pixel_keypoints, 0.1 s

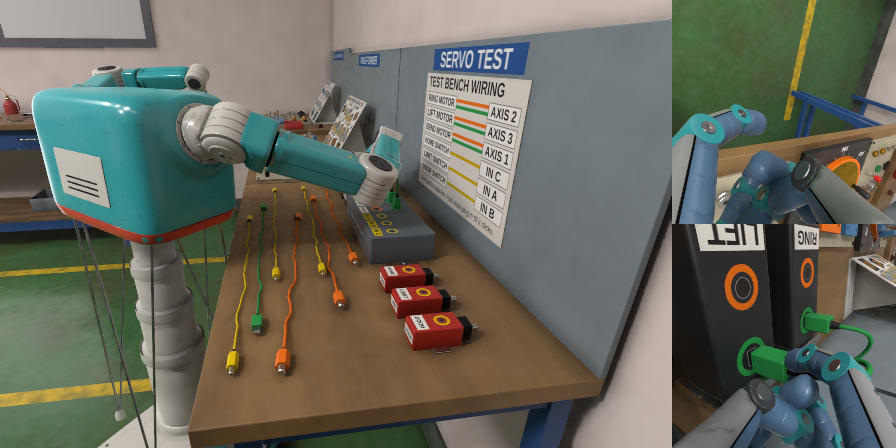R 116 -197 1306, -15 19 97, 67 -70 24, 0, tips 0 25 79, 11 0 123, 0 13 124, 15 0 93. L -511 -371 1452, -22 55 81, -87 -48 8, 0, tips 0 -26 79, 25 0 123, 0 -25 124, 15 0 92. Base. Camera 1256, 0 -92 -39

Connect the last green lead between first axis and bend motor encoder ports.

R542396503531418502535413502t500497505i491500496m500490496r504500491 L363315500363351500367354500t500503506i500500500m500500500r503500491 B500500500
